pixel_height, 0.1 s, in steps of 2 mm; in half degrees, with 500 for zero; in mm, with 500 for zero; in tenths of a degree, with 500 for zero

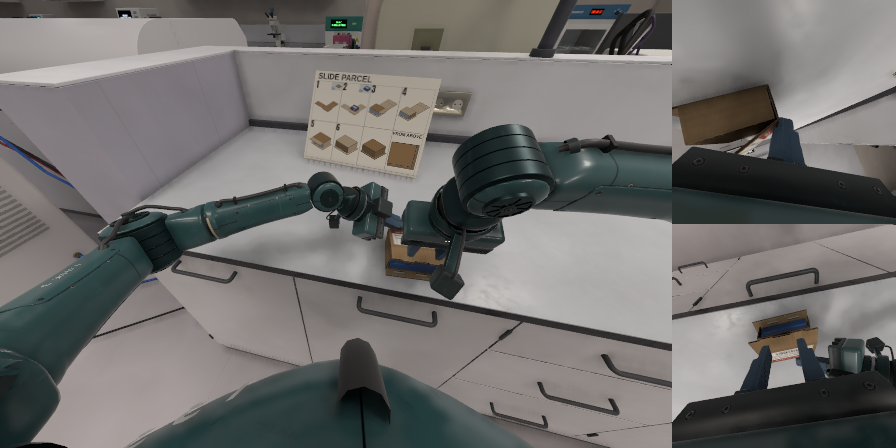R 153 291 249, 7 93 37, -99 1 17, 36. L 152 352 377, 83 55 14, 17 -48 86, 0. Base. Camera 1301, 0 68 74, 100 0 0

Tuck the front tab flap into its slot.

R424251502500500500500 L400228470499501502501
